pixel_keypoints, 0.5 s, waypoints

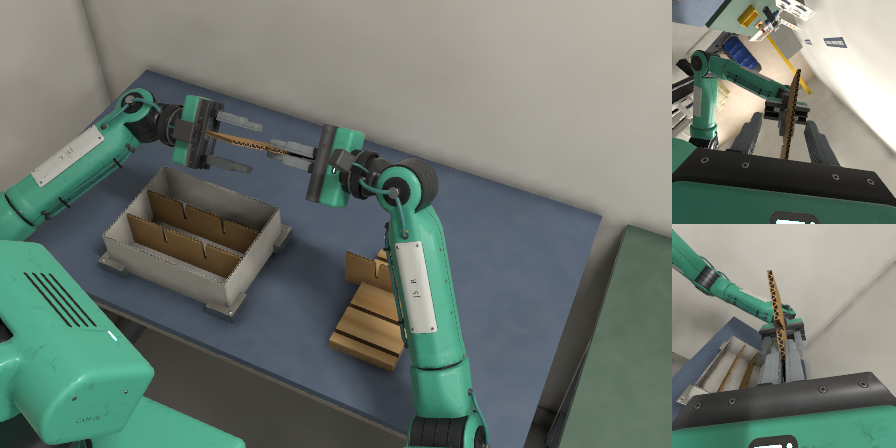R -85 -109 1146, -88 -28 39, 24 -96 -14, 5. L -138 -120 1223, 88 29 -37, 25 -96 -15, 56. Base. Camera 2013, 0 -66 -75

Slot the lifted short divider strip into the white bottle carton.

R513419500440399500443378500 L357351473425350474416407471 B500500500
